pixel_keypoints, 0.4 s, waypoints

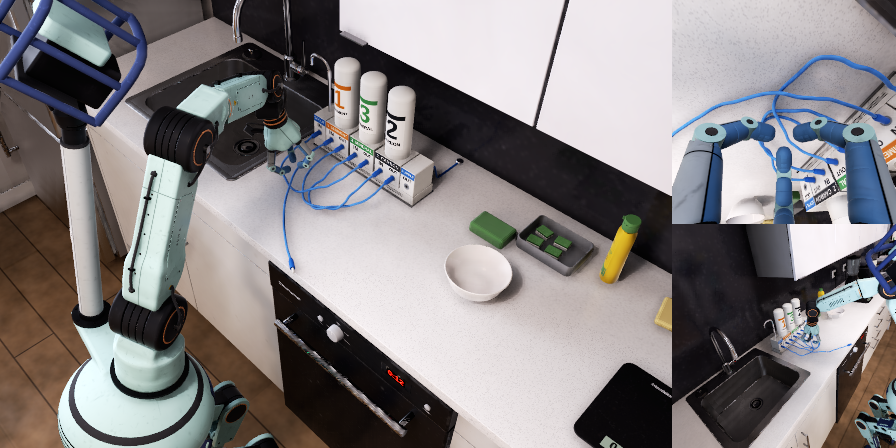R -105 -145 1668, 24 65 72, 75 -59 29, 22, tips 0 -19 133, 17 10 133, -16 9 133. Base. Camera 2080, 0 -71 -71

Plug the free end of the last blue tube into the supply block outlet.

R441387473445448474459442467t500500500i500500500m500500500 B500500500
